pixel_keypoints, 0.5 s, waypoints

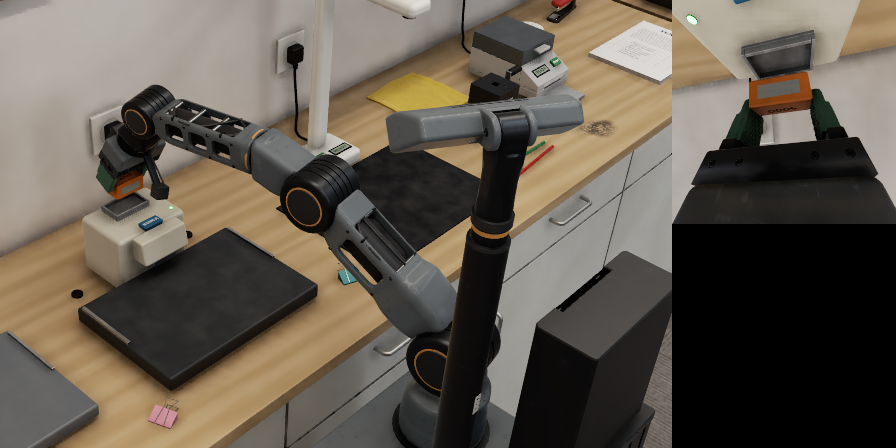R -382 -90 1891, -40 50 76, -68 39 -62, 59. Camera 1245, 6 -81 -58

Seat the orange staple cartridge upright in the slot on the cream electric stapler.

R304390508301434506270457509
